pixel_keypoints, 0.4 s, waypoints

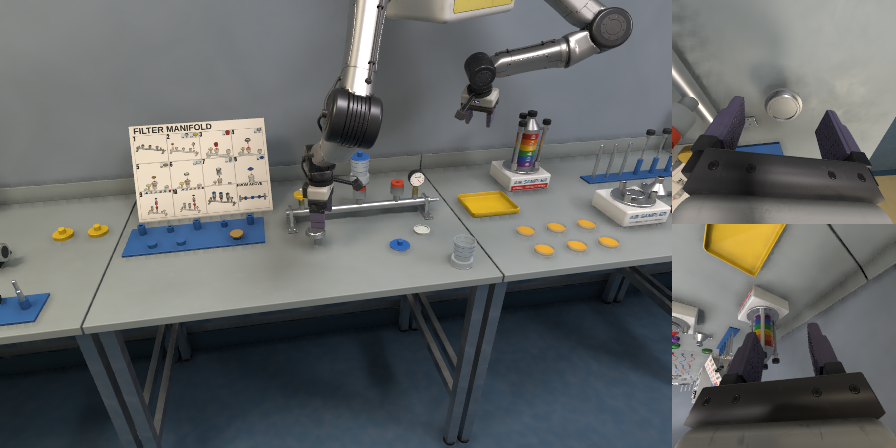R 436 -320 1365, 24 59 77, -84 -28 47, 53. L -40 -25 1253, 1 85 52, -18 51 -84, 86. Base. Camera 732, -1 -85 -52

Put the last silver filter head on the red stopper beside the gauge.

R642293500 L477447517475518517482489516 B500500500
